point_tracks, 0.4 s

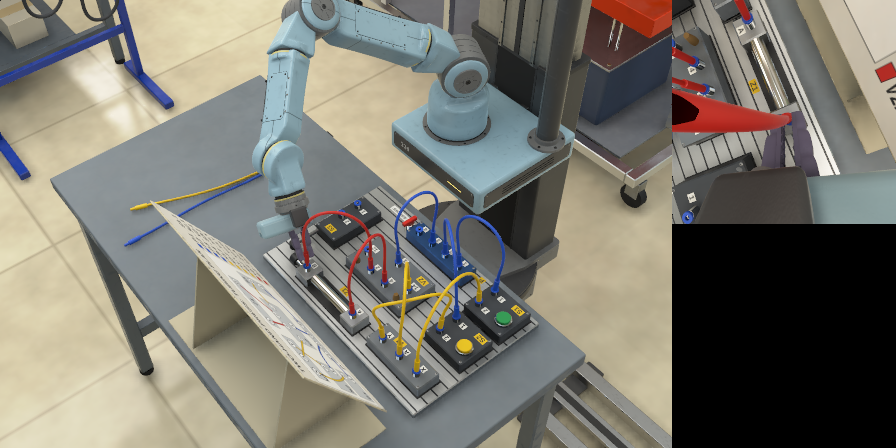R -59 56 1720, 29 95 16, -91 32 -25, 8. Base. Camera 1398, -5 -67 -74
0: (287.9, 193.9, 1.701)
1: (312.2, 248.7, 1.724)
2: (299.1, 253.3, 1.717)
base: (0.000, 0.000, 0.000)

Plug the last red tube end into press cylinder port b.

0: (288.6, 193.5, 1.702)
1: (310.1, 249.0, 1.727)
2: (300.9, 252.2, 1.721)
